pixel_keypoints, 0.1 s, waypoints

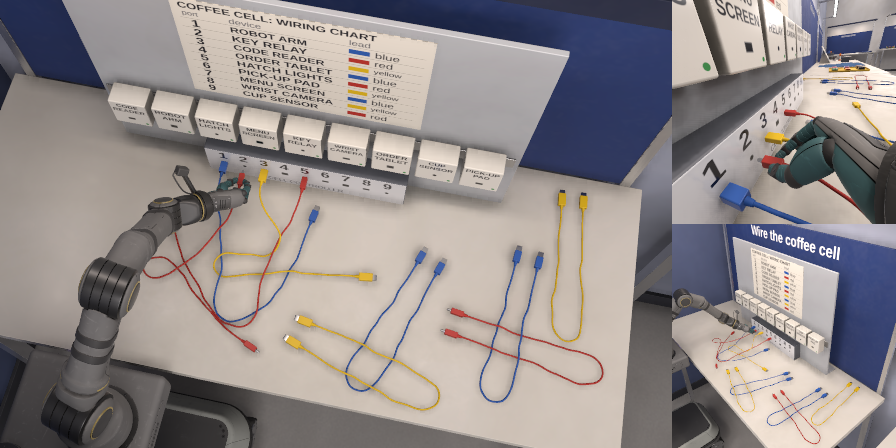R -212 -93 1863, 16 -46 87, 98 20 -8, 1, tips 13 29 104, 13 48 105, 6 37 54. Base. Camera 1755, 0 -37 -93

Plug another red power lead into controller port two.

R389468501401432501409434501t501510497i502491497m500500500 B500501500
